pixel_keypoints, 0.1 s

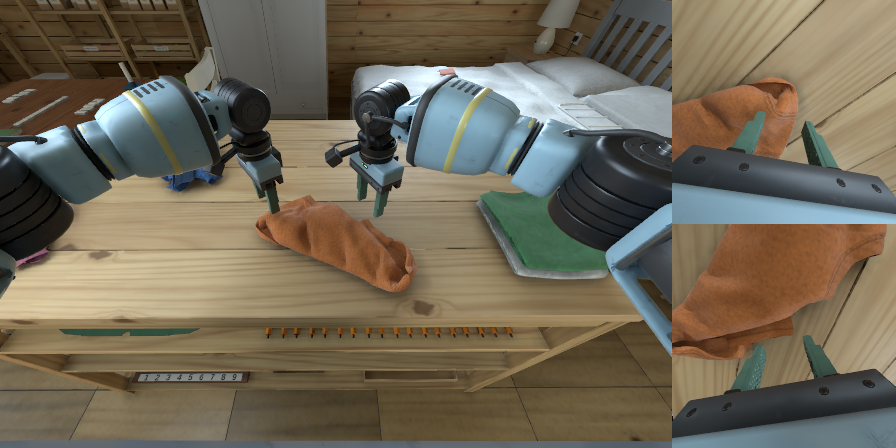R 76 -47 563, 0 67 74, -50 -64 58, 52. L -153 -54 568, 0 67 74, -60 -59 54, 52. Base. Head 0 48. Camera 1280, 0 -67 -74

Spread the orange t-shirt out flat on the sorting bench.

R538399502542483503523454502 L420395506425451505440477505 B500500500
